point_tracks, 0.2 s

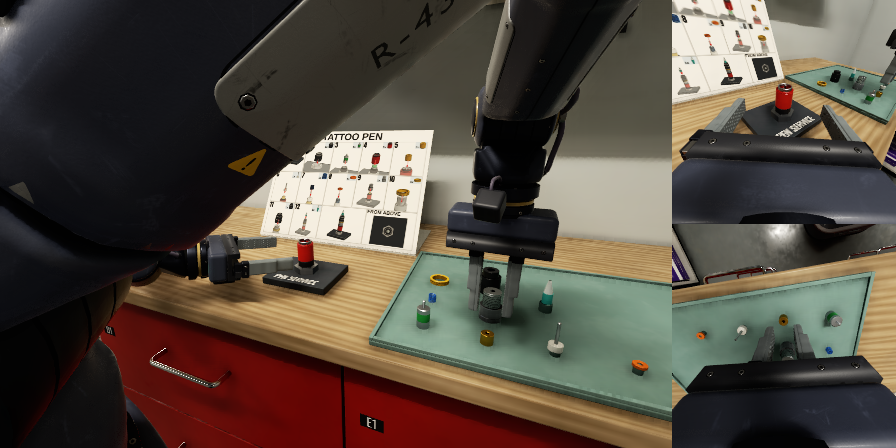R 195 98 429, 3 96 29, -88 -12 46, 27. L -108 52 624, 92 -4 39, 39 26 -88, 110. Base. Camera 288, -3 -96 -29
0: (500.6, 208.7, 0.394)
1: (510.6, 305.4, 0.418)
2: (469.7, 297.1, 0.439)
10: (206.6, 256.6, 0.577)
11: (285.6, 264.0, 0.567)
12: (268.7, 240.5, 0.682)
base: (0.000, 0.000, 0.000)

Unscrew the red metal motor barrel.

0: (494.7, 186.7, 0.393)
1: (504.7, 286.3, 0.413)
2: (464.9, 276.4, 0.442)
10: (206.4, 256.7, 0.577)
11: (285.4, 264.0, 0.567)
12: (268.6, 240.5, 0.682)
